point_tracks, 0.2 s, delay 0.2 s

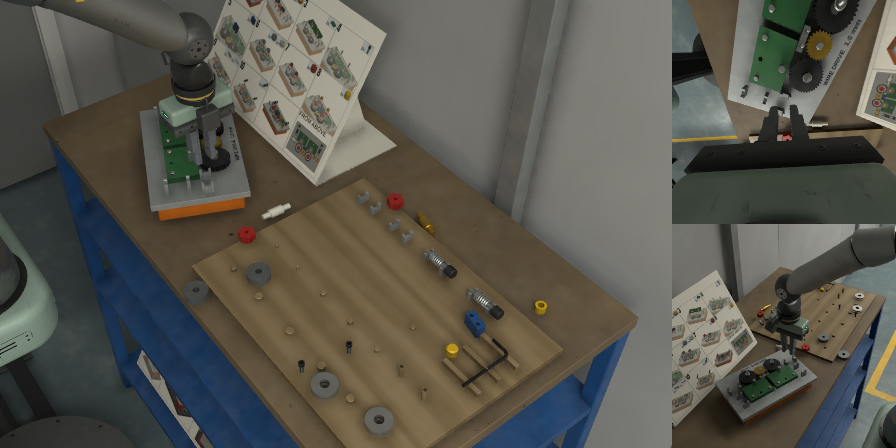R -223 -119 1427, -1 71 70, 79 -43 44, 16. Base. Camera 1040, 0 -71 -71
0: (194.4, 94.0, 1.342)
1: (193.1, 156.6, 1.419)
2: (211.5, 148.2, 1.435)
base: (0.000, 0.000, 0.000)

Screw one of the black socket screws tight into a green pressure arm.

0: (227.3, 126.2, 1.284)
1: (220.7, 189.2, 1.362)
2: (246.0, 180.8, 1.376)
